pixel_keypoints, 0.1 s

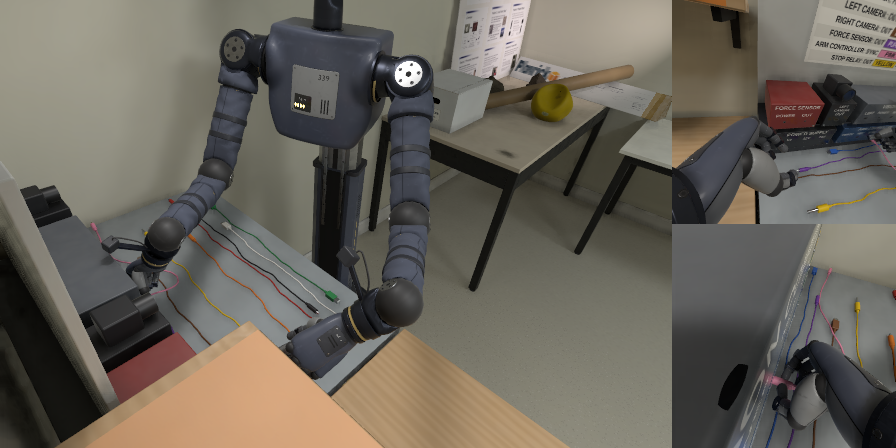R -469 189 941, -17 98 14, -66 -21 72, 1, tips 19 35 107, 19 55 108, 7 45 63, -10 43 56, -22 42 51. L -91 207 696, -59 28 76, 63 -43 65, 17, tips 15 -24 125, 15 -69 125, 6 -43 74, -10 -40 66, -21 -39 60. Base. Camera 786, 6 -81 -59

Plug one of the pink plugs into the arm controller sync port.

R307544504303619507301617501t503514493i503487492m500500500r500500500l500500500 L486671500453668498440685503t500500500i500500500m500500500r500500499l501501500 B500500500
